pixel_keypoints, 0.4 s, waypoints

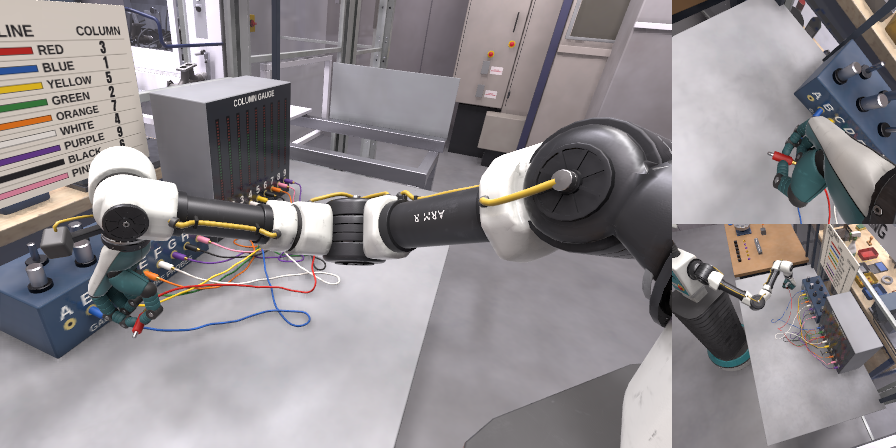R -281 149 555, 40 86 33, -89 27 37, 2, tips 17 34 106, 19 57 107, 6 45 63, -10 43 56, -22 42 51. Base. Camera 515, 8 -87 -48

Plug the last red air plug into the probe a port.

R263548514306654505301652509t500504498i501495497m500500500r500499500l501500500 B500500500
